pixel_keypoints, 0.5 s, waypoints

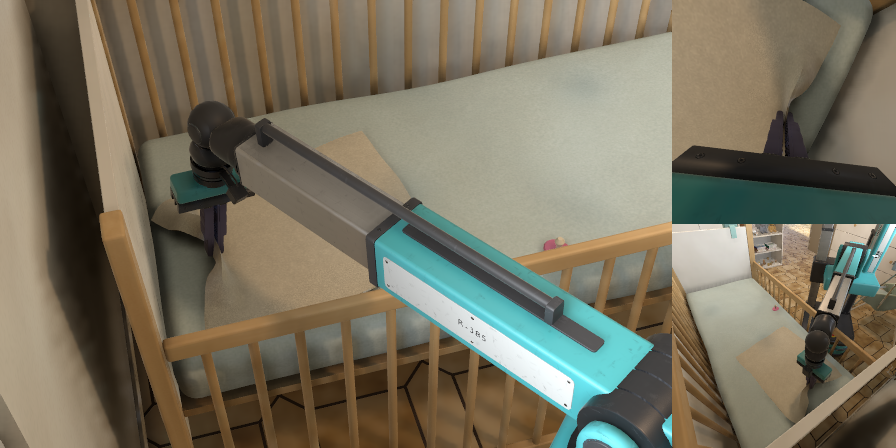R -208 37 1762, -7 70 71, -91 24 -33, 5. Camera 1350, -5 -67 -74

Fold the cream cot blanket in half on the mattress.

R424420504405501494394501492
